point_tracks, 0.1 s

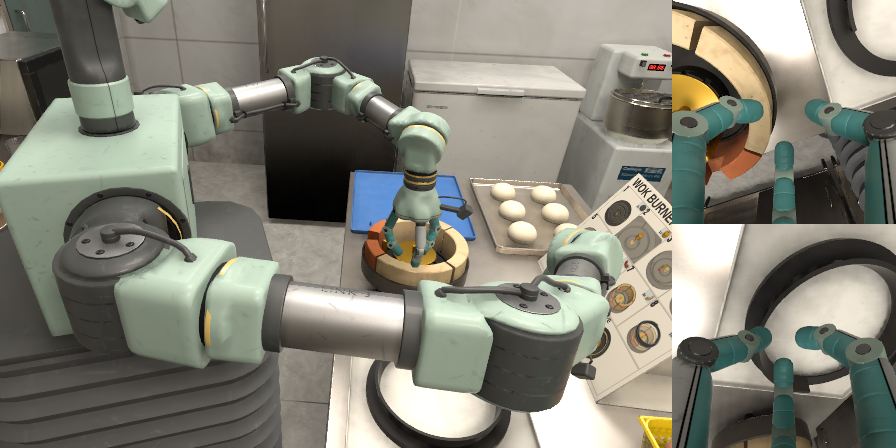R 278 237 750, -23 80 55, -95 -30 2, 24, tips 0 -20 146, 17 9 146, -17 10 146. L 153 59 927, -1 88 48, 6 48 -88, 39, tips 0 28 145, 24 -14 145, -24 -13 145. Base. Camera 688, 3 -85 -53
0: (541.9, 318.2, 0.684)
1: (519.4, 373.3, 0.749)
2: (493.3, 365.1, 0.750)
3: (0.000, -0.020, 0.146)
4: (0.017, 0.009, 0.146)
5: (-0.017, 0.010, 0.146)
10: (416.9, 198.2, 0.870)
11: (414.4, 260.4, 0.901)
12: (408.4, 244.6, 0.953)
13: (0.000, 0.028, 0.145)
14: (0.024, -0.014, 0.145)
15: (-0.024, -0.013, 0.145)
base: (0.000, 0.000, 0.000)

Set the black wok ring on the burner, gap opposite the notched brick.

0: (542.0, 318.2, 0.684)
1: (519.7, 373.4, 0.749)
2: (493.4, 365.1, 0.750)
4: (0.018, 0.010, 0.146)
5: (-0.018, 0.010, 0.146)
10: (403.5, 224.4, 0.822)
11: (410.9, 288.0, 0.854)
12: (392.4, 273.7, 0.899)
13: (0.000, 0.028, 0.146)
14: (0.024, -0.013, 0.145)
15: (-0.023, -0.013, 0.146)
